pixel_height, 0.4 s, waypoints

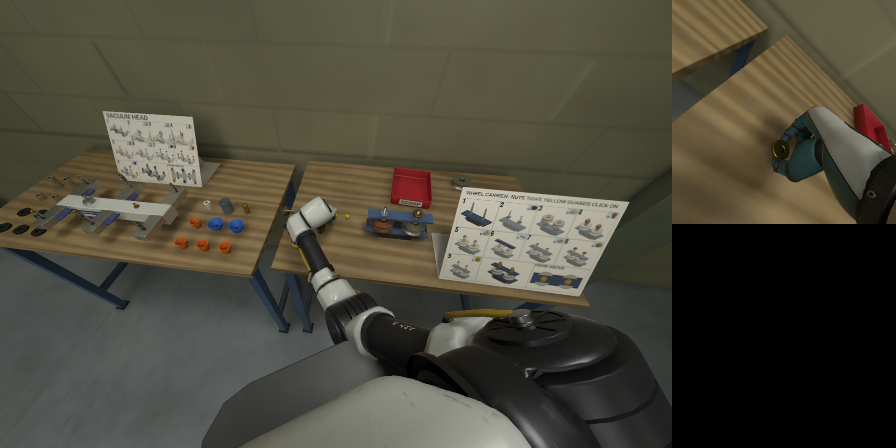R -55 670 545, 0 100 0, 11 0 99, 15, tips 15 26 124, 15 66 125, 7 45 63, -10 43 56, -22 41 51. Base. Head -22 50. Camera 692, 0 77 64, 100 0 0

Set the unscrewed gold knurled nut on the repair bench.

R321227017500500500485t500509498i501492498m500500500r500500500l500500500 B500500500
